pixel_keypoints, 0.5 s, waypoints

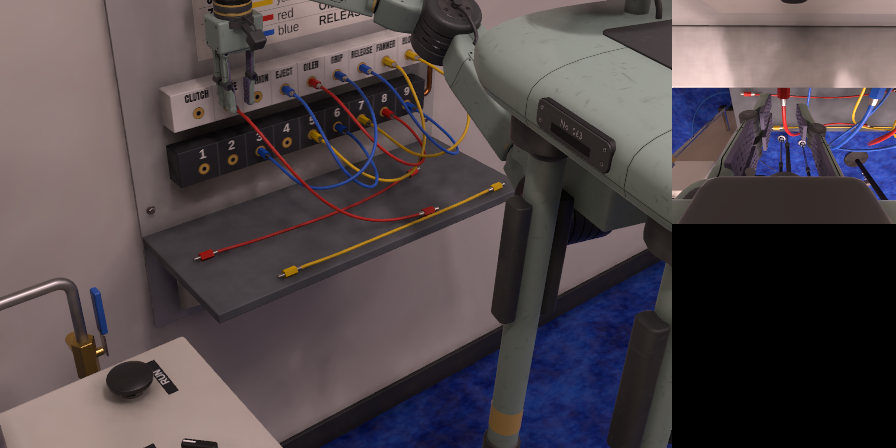R -170 -222 1444, -1 83 55, 81 -32 49, 30. Base. Camera 1637, -1 -85 -53

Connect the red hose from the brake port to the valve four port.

R446210469433314474462309466 B500500500
